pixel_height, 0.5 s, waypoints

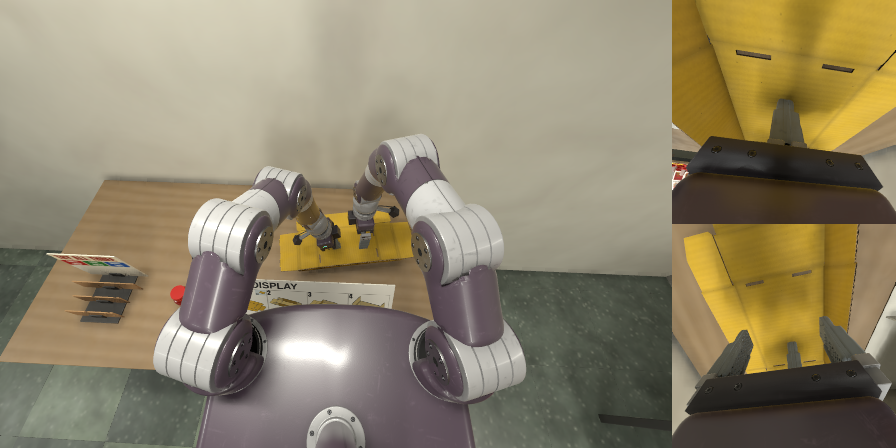R 82 821 452, 0 100 0, 12 0 -99, 94. L 0 896 438, 34 94 4, -8 -1 100, 0. Base. Camera 915, 0 86 51, 100 0 0

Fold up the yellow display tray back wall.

R356216074494500499500 L335247007499500500500 B500500500
